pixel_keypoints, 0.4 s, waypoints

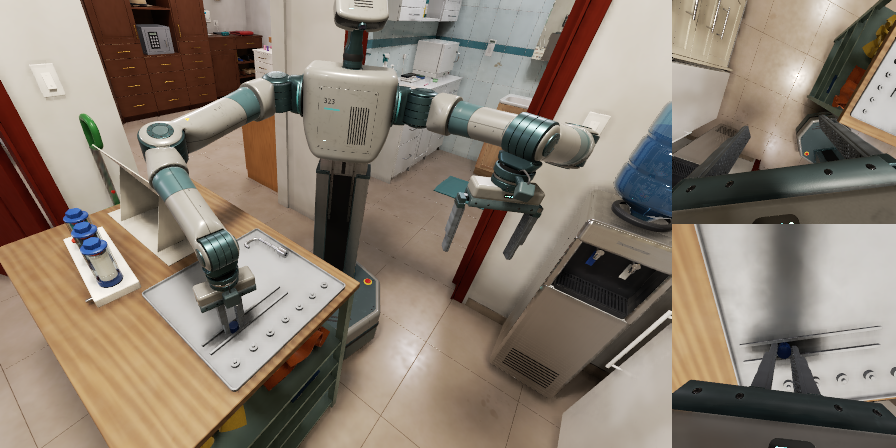R -266 261 794, -8 80 60, 81 -30 50, 24. L 318 55 689, -8 80 60, -99 -13 4, 128. Base. Camera 727, 8 -80 -60

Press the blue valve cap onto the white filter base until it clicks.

R390592482390643486402635480 L660468500 B500500500
